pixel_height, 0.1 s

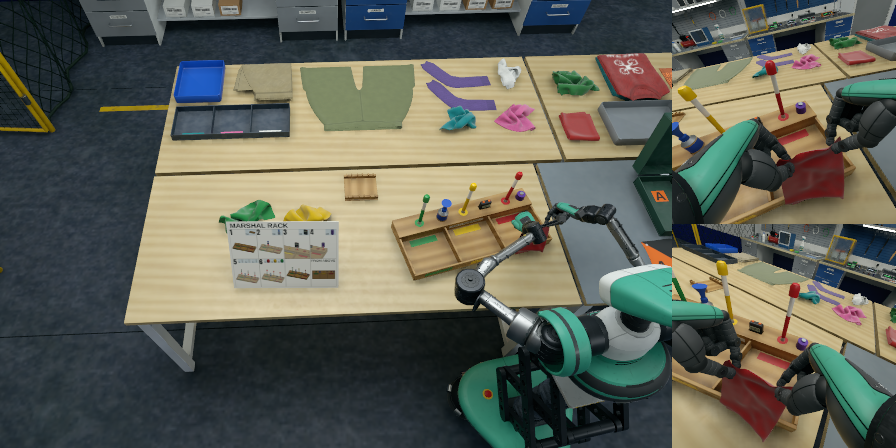R 851 1563 997, -41 91 -12, -28 0 96, 0, tips 14 39 123, 17 52 125, 7 45 63, -11 43 56, -22 42 51. L 768 1561 971, 41 91 12, 28 0 -96, 0, tips 16 -39 124, 16 -54 124, 7 -45 62, -11 -43 55, -22 -42 50. Base. Camera 1725, 0 84 53, 100 0 0

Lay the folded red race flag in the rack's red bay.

R544218157500500500500t506534482i507468480m500500500r500500500l501499501 L524223158500500500500t500485494i502513495m500500500r500500500l500500501 B500500500
